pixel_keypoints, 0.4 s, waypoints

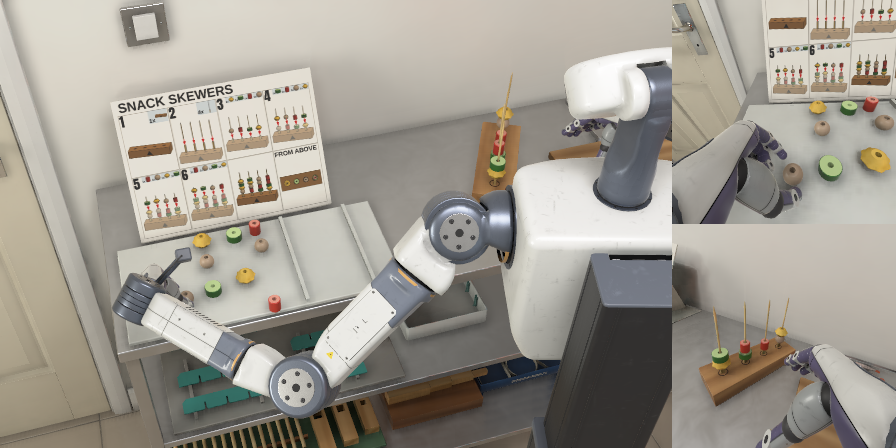R 512 -153 1747, -47 65 60, -30 -75 59, 96, tips 15 -12 123, 21 106 124, 4 106 125, -13 107 122, -28 104 102. L -301 138 1625, 42 41 81, 60 55 -58, 25, tips 15 -19 124, 15 -75 125, 7 -44 74, -10 -40 66, -21 -39 59. Base. Camera 1261, -1 -72 -69

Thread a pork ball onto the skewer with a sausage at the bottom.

R781326500 L312575506355619505343596507t500500500i500500500m500500500r500499499l500500500 B500500500
